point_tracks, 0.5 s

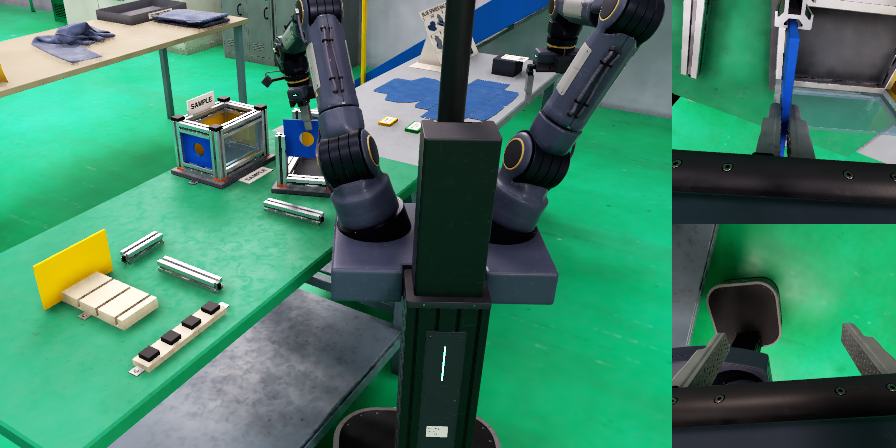R 533 -307 1654, 0 87 48, 100 2 -3, 110. L -76 -279 1894, 21 87 44, 18 -48 86, 5. Base. Camera 888, 0 -87 -49
0: (559.5, 49.3, 1.596)
1: (525.0, 97.8, 1.656)
2: (578.3, 98.4, 1.652)
10: (298.2, 82.9, 1.841)
11: (309.0, 122.4, 1.905)
12: (307.1, 125.6, 1.883)
base: (0.000, 0.000, 0.000)

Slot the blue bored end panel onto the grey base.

10: (298.8, 105.7, 1.873)
11: (309.2, 144.1, 1.935)
12: (307.8, 146.8, 1.917)
